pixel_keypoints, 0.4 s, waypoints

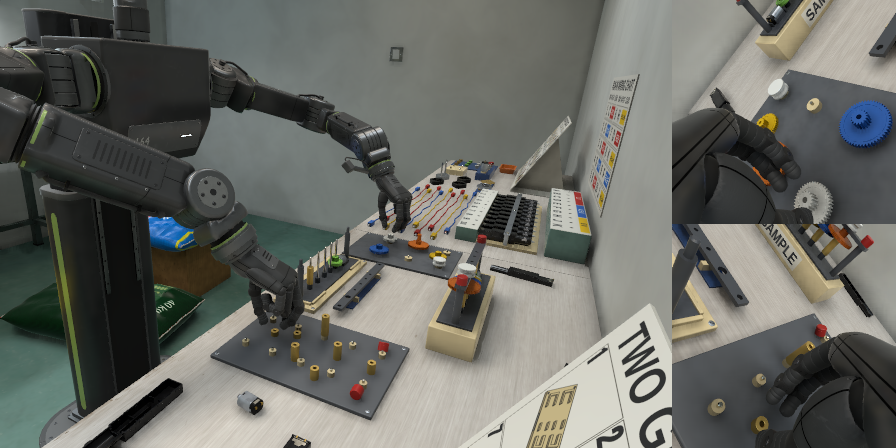R -90 137 638, -6 94 33, 100 8 -3, 18, tips 12 24 105, 20 55 106, 5 55 106, -8 34 55, -17 32 50. L 128 3 1022, -6 94 33, -70 -27 66, 20, tips 13 -23 104, 20 -56 105, 5 -55 105, -8 -33 55, -18 -33 50. Base. Camera 377, 6 -94 -33

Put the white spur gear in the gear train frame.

R438541511423652509452655509t500500500i500500500m500500500r500500500l500500500 L558438506547509503558514508t500500500i500500500m500500500r500500500l500500499 B500500500
